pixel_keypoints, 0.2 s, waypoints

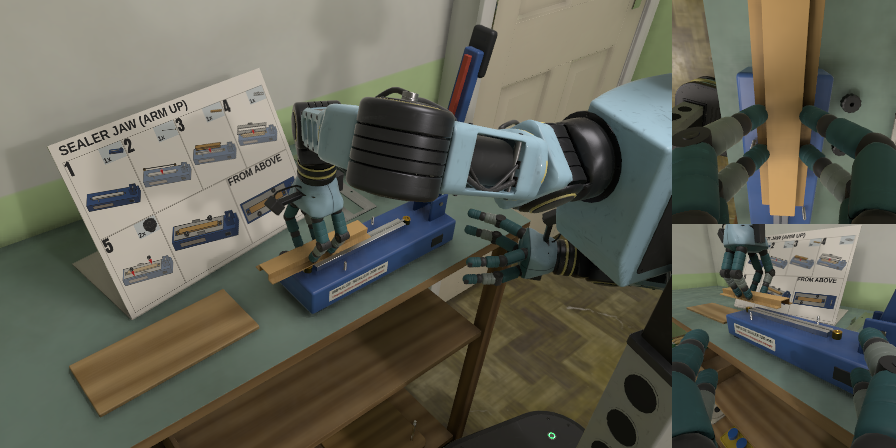R 233 37 1047, -98 -13 13, 18 -60 77, 112, tips 19 -66 131, 19 66 131, -19 66 131, -19 -66 131. L -35 33 1011, -4 79 61, -63 -49 60, 23, tips 19 19 129, 19 -20 131, -19 -20 131, -19 21 131. Base. Camera 757, 4 -79 -62

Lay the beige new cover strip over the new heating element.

R707545500t500500500i500500500m500500500r500500500 L508423529499506523510518533t500490497i500519492m500517493r500482494 B500500500
